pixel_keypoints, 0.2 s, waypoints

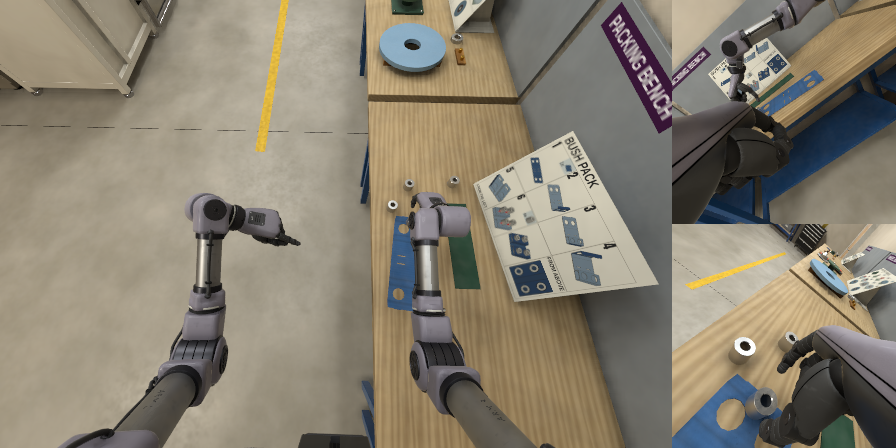R 263 -31 833, 0 37 93, 2 -93 37, 38, tips 15 9 125, 24 81 126, 5 44 74, -11 40 67, -27 38 60. L -169 46 749, 17 36 92, -98 4 17, 0, tips 33 -78 95, 26 -106 124, 5 -40 64, -11 -37 58, -27 -36 54. Base. Head 2 69. Camera 831, 0 -36 -93

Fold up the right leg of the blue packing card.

R593459501580495504579475499t500501500i500502500m500500499r500500499l500499500 L423500500438522500445522500t500500499i500496498m500500500r500500501l500500500
